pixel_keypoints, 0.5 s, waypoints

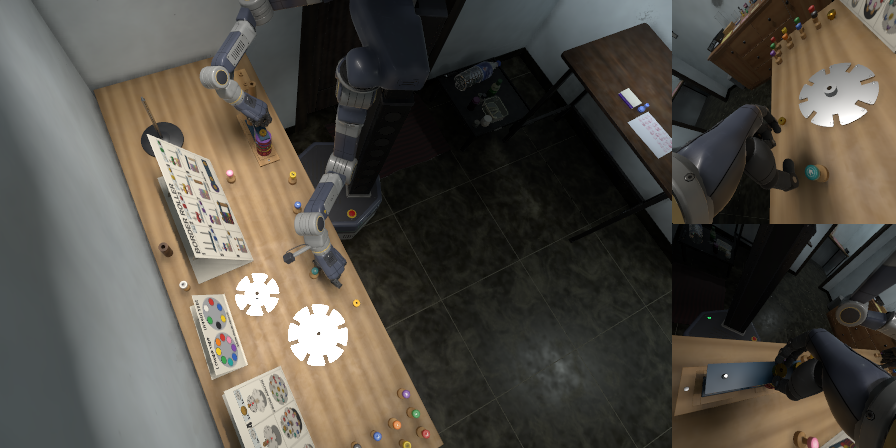R -276 -362 1445, -13 36 93, 99 15 7, 20, tips 15 31 124, 25 64 126, 6 67 126, -10 41 57, -22 40 52. L -32 162 1314, -13 35 93, -68 -71 17, 28, tips 16 -17 107, 16 -77 108, 6 -43 74, -10 -40 66, -21 -39 59. Base. Camera 1393, 13 -35 -93

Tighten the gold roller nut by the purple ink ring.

R419311494414348491426338499t500493500i499507500m500503500r500500506l501499503 L493560500485568500493582501t500500500i500500499m500500500r500500500l500501500 B500500500
